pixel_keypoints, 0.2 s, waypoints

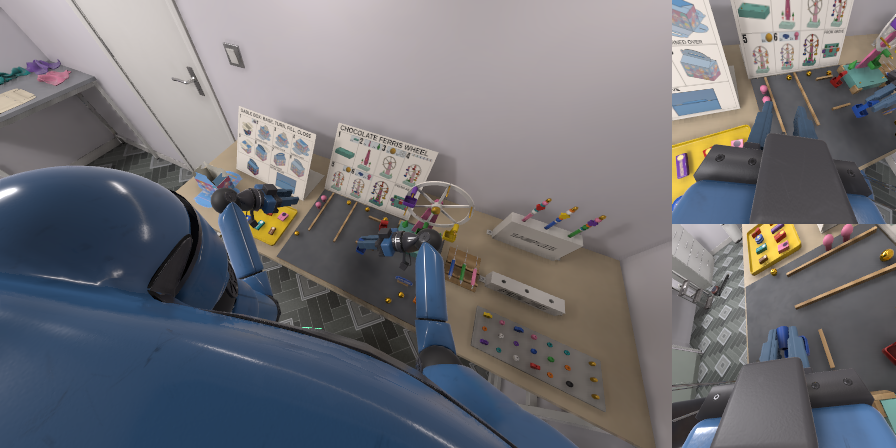R 96 65 795, -78 7 62, 49 -55 68, 15. L -156 -95 785, 68 -14 72, 61 66 -44, 33. Base. Camera 823, 0 -55 -84

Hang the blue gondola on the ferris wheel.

R560528484527525501531520490 L424461499459465500451451500 B501500500
